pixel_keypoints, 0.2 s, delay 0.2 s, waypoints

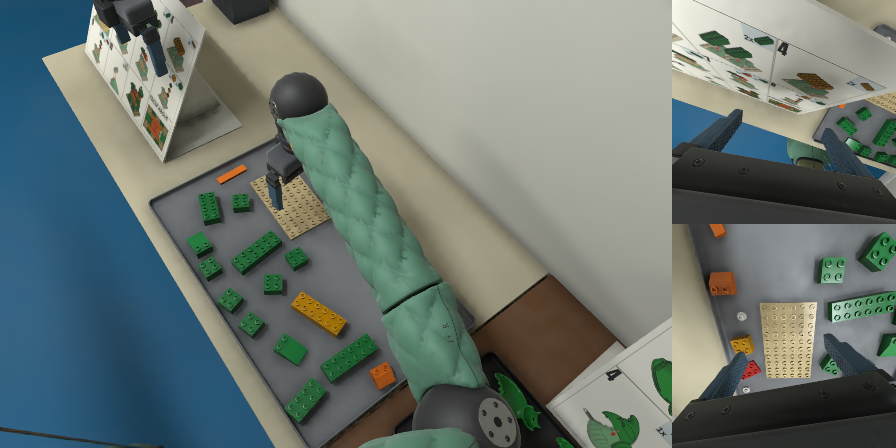R -67 -73 909, -5 53 85, -68 60 -42, 106. L -354 -313 885, -5 53 84, 70 62 -35, 110. Camera 1594, 5 -53 -84

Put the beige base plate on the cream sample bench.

R455379539483420529428463542 L285152499327270500287217500
